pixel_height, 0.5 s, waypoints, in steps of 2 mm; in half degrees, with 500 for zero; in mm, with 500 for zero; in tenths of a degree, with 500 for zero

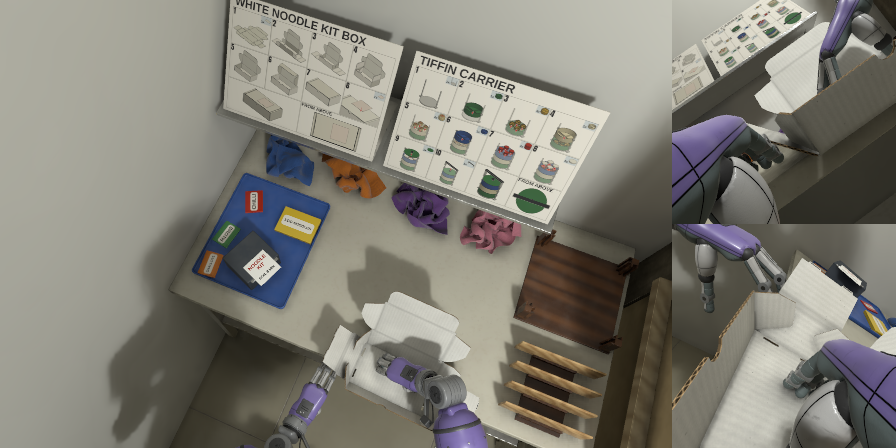R 157 1516 183, -1 100 2, -83 -2 56, 91, tips 11 -5 125, 21 102 126, 4 100 125, -12 104 122. L -33 1540 173, 31 78 54, -39 62 -68, 96, tips 15 13 122, 21 -104 125, 4 -108 125, -13 -108 121. Base. Camera 2332, 0 92 39, 100 1 0

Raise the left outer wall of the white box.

R396381401498500500504t504496500i500501500m500503501r500501500 L331377414469540526500t500500500i501495499m500500500r500499500 B500500500
